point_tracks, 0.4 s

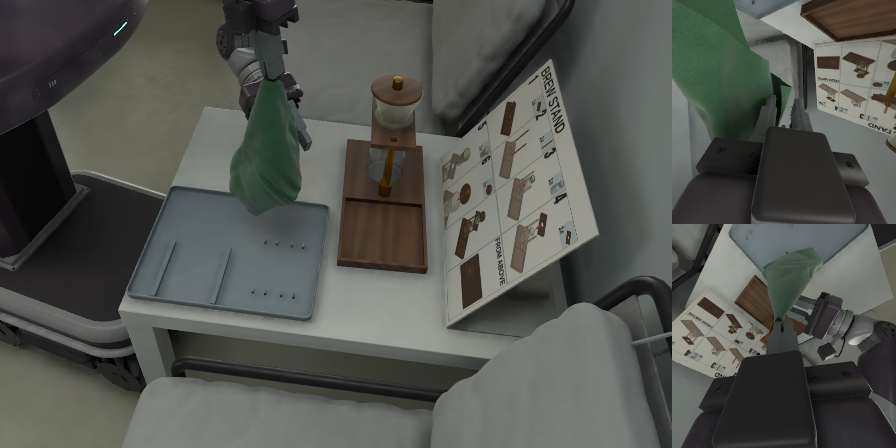R -92 -229 875, 11 67 73, -78 -40 48, 2. L -66 -133 1001, 47 84 -26, 85 -35 39, 24. Base. Camera 844, 6 -67 -74
0: (254.1, -14.0, 0.787)
1: (276.9, 67.4, 0.869)
2: (265.8, 63.3, 0.880)
10: (263.5, 86.5, 1.032)
11: (306.7, 139.3, 1.010)
12: (283.7, 147.2, 0.992)
base: (0.000, 0.000, 0.000)

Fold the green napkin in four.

0: (254.1, -14.1, 0.787)
1: (276.4, 67.1, 0.870)
2: (266.3, 63.4, 0.879)
10: (264.1, 88.2, 1.032)
11: (308.1, 140.7, 1.010)
12: (283.5, 149.3, 0.992)
